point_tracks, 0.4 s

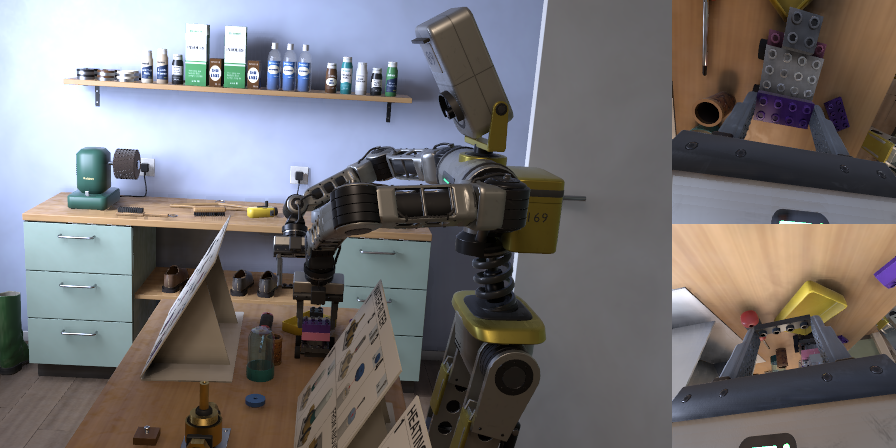R -110 153 1959, 0 95 -31, 99 4 12, 63. L -45 224 1703, -6 88 46, 100 5 3, 63. Base. Camera 706, 6 -97 -23
0: (293.7, 237.7, 1.996)
1: (277.3, 281.0, 1.954)
2: (308.8, 281.8, 1.963)
10: (318.0, 276.6, 1.648)
11: (333.6, 322.2, 1.704)
12: (297.4, 320.5, 1.702)
base: (0.000, 0.000, 0.000)

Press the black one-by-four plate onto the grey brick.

0: (301.8, 229.7, 1.928)
1: (286.2, 274.3, 1.887)
2: (314.9, 275.3, 1.893)
10: (318.0, 278.7, 1.648)
11: (331.5, 324.3, 1.704)
12: (299.7, 322.9, 1.702)
